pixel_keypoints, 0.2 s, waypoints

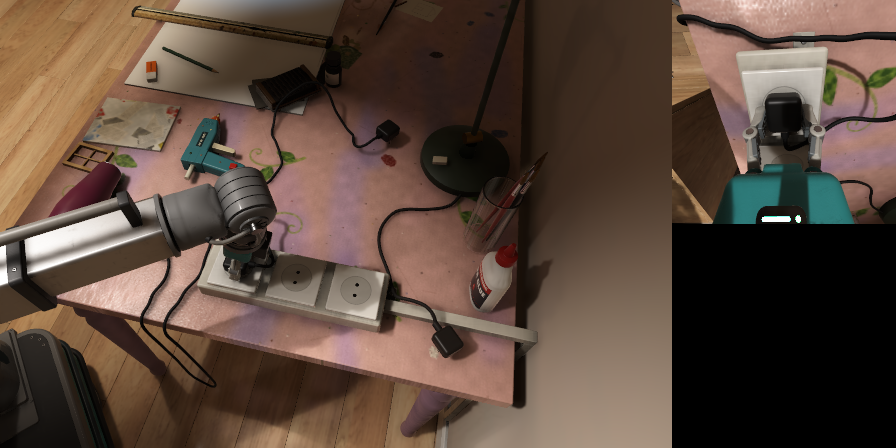R -159 63 790, -21 48 85, 22 -83 52, 35. Camera 761, 1 -53 -85

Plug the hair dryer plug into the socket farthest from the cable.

R407504502402563513406548490
